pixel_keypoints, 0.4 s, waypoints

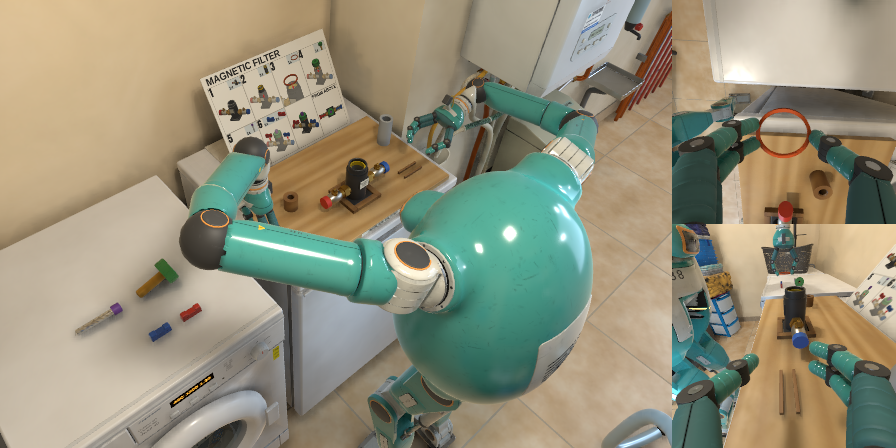R 236 -225 1536, -73 67 -17, -65 -59 47, 54, tips 0 -36 146, 12 35 147, -12 35 147. L -180 13 1289, -4 66 75, -66 -58 47, 52, tips 0 36 145, 12 -34 146, -12 -33 146. Base. Camera 1116, 4 -66 -75

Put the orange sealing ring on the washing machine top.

R613338500594390499572367501t500500500i500500500m500501500 L377518479377556478390579483t500491499i500507499m500506499 B500500500
